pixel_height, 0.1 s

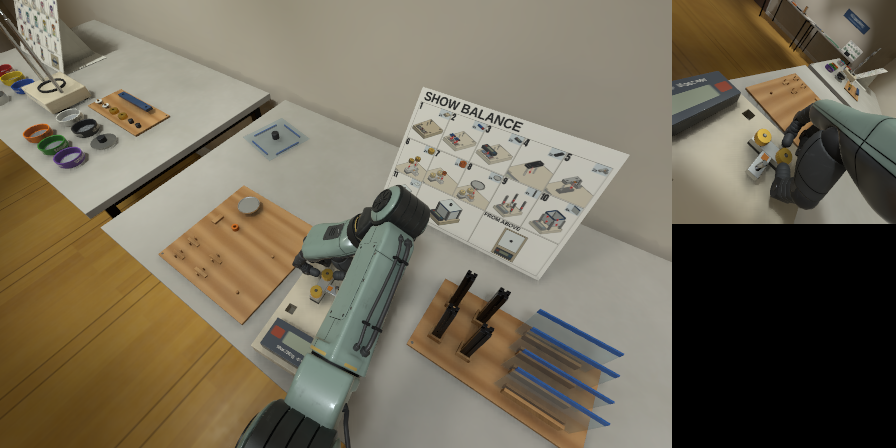R -36 610 330, 0 100 0, -94 0 33, 14, tips 20 33 129, 27 78 131, 8 53 86, -13 49 77. Base. Camera 661, -2 79 61, 100 3 0

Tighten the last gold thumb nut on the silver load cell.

R326274052500500500495t486504500i511495500m500500499r500500499 B500500500
